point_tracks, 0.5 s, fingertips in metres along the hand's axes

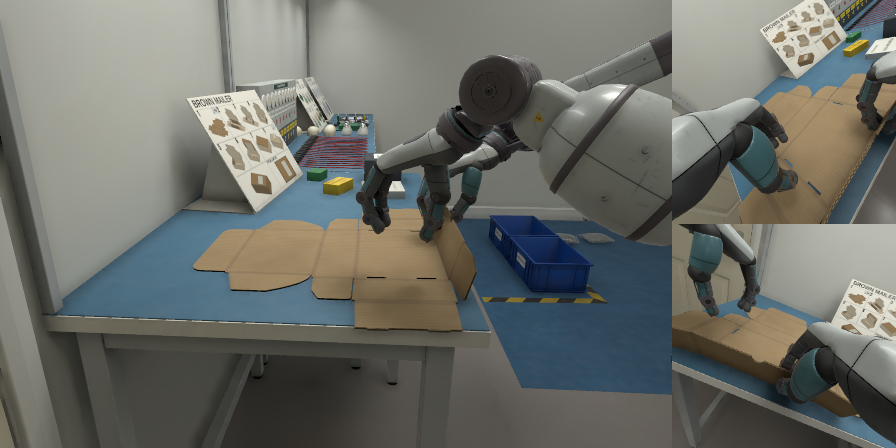R 208 -3 893, -21 97 10, -98 -21 1, 0, tips 21 49 152, 30 68 152, 6 68 154. L 108 0 724, -3 90 43, 86 24 -46, 53, tips 21 -21 153, 30 -95 154, 6 -95 155. Base. Camera 332, 0 -95 -32
0: (455.8, 160.5, 0.882)
1: (446.5, 222.3, 0.893)
2: (436.5, 220.2, 0.893)
3 thumb: (0.021, 0.049, 0.152)
4 index: (0.030, 0.068, 0.152)
5 middle: (0.006, 0.068, 0.154)
10: (410.6, 149.3, 0.673)
11: (425.3, 228.8, 0.708)
12: (382.3, 217.5, 0.741)
13 thumb: (0.021, -0.021, 0.153)
14 index: (0.030, -0.095, 0.154)
15 middle: (0.006, -0.095, 0.155)
base: (0.000, 0.000, 0.000)

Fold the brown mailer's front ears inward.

0: (455.3, 161.3, 0.882)
1: (446.2, 223.1, 0.894)
2: (436.1, 221.0, 0.894)
3 thumb: (0.024, 0.071, 0.143)
4 index: (0.029, 0.055, 0.147)
5 middle: (0.007, 0.058, 0.149)
10: (496.2, 149.1, 0.602)
11: (501.5, 230.5, 0.660)
12: (448.6, 221.7, 0.670)
13 thumb: (0.021, -0.020, 0.153)
14 index: (0.030, -0.096, 0.154)
15 middle: (0.006, -0.096, 0.155)
